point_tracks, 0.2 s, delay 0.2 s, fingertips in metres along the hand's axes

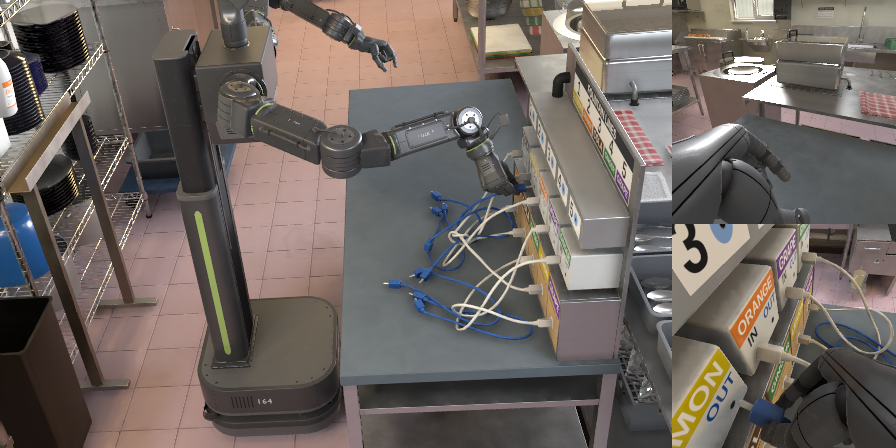R 419 -82 1838, 68 42 60, -2 83 -56, 5, tips 14 26 105, 13 49 106, 6 38 53, -9 36 47, -19 35 42. L 164 -484 2420, 47 88 -2, -78 41 -48, 17, tips 13 -19 104, 13 -60 105, 5 -37 62, -8 -34 56, -18 -33 50. Base. Camera 1178, -9 -83 -55
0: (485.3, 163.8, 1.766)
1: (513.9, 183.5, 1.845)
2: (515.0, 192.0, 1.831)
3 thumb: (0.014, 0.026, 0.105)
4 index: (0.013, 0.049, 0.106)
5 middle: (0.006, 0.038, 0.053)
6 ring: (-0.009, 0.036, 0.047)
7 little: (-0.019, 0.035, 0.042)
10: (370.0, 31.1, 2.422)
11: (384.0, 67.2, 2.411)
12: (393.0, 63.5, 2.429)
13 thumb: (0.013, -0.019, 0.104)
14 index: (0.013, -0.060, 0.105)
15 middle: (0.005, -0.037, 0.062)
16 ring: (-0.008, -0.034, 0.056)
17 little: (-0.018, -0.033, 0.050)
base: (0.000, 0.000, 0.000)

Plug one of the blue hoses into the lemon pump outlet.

0: (489.6, 162.9, 1.760)
1: (514.0, 184.3, 1.845)
2: (515.3, 191.1, 1.833)
3 thumb: (0.017, 0.056, 0.092)
4 index: (0.019, 0.020, 0.091)
6 ring: (-0.009, 0.036, 0.046)
10: (370.0, 31.1, 2.422)
11: (384.0, 67.3, 2.411)
12: (393.0, 63.5, 2.429)
14 index: (0.013, -0.059, 0.105)
17 little: (-0.018, -0.033, 0.051)
